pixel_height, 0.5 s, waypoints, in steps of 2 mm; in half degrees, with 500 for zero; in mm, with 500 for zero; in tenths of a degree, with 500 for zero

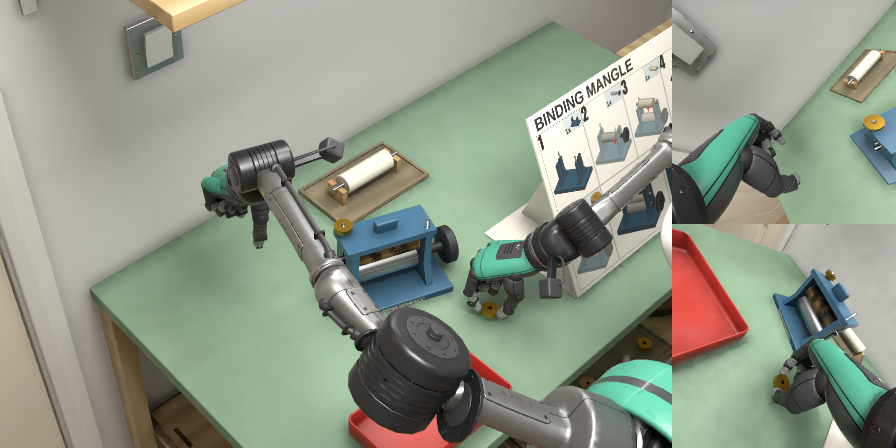R 239 1127 968, 0 100 0, -93 0 37, 12, tips 15 28 124, 16 65 126, 6 44 68, -10 42 61, -21 41 55. L -114 955 971, 0 100 0, 43 0 -90, 32, tips 15 -15 124, 15 -79 125, 6 -44 74, -10 -40 66, -22 -39 60. Base. Camera 1967, 0 70 71, 100 -1 0

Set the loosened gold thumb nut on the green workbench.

R488308419500500500488t501504499i501496499m500500499l500500500 L248223506500500500499t500500500i500500500m500500500r500500500l500500500 B500500500
